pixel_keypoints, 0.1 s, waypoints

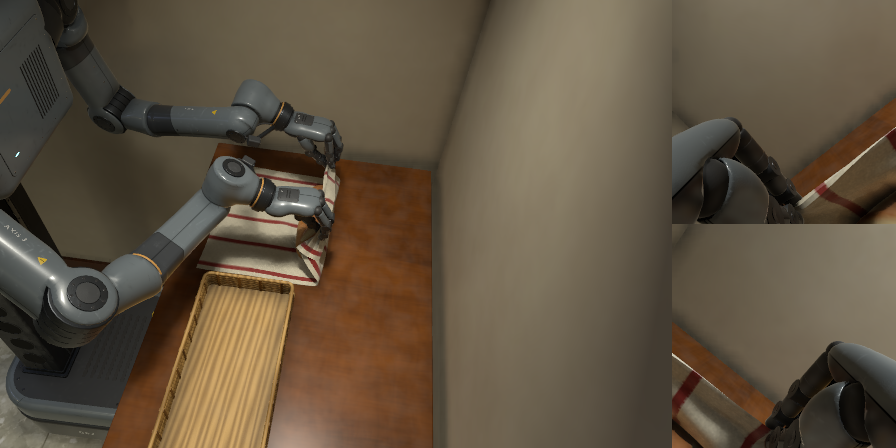R -30 2 1078, 39 61 69, 92 -21 -33, 0, tips 17 37 125, 24 50 125, 6 49 125, -13 48 121. L -13 -143 1200, 38 64 67, -91 14 38, 0, tips 16 -35 125, 24 -49 124, 6 -49 125, -13 -48 121. Base. Camera 943, 8 -63 -77

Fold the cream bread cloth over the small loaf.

R471458486491516488500513488t503525490i499486494m500493496r500500500 L486359487503419488510417489t503474491i499514494m500506496r500499500 B476500516
